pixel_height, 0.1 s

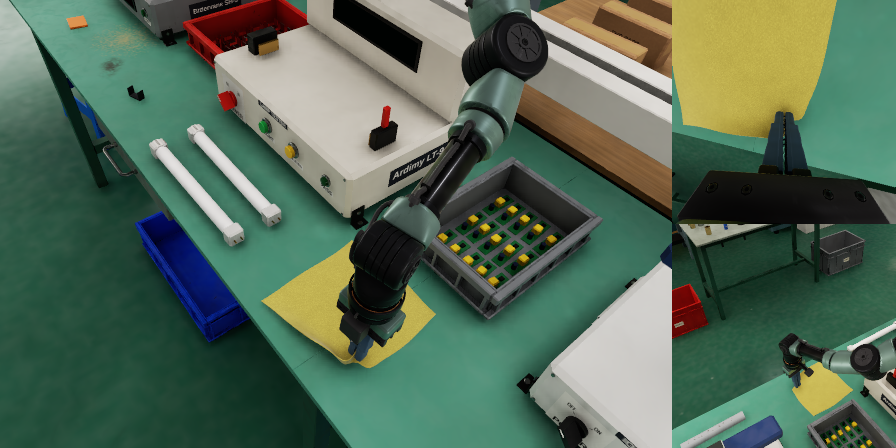R 64 678 357, -5 100 5, 73 8 -68, 2. Camera 696, 4 75 66, 100 -5 0

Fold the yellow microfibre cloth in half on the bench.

R358351019500500500498
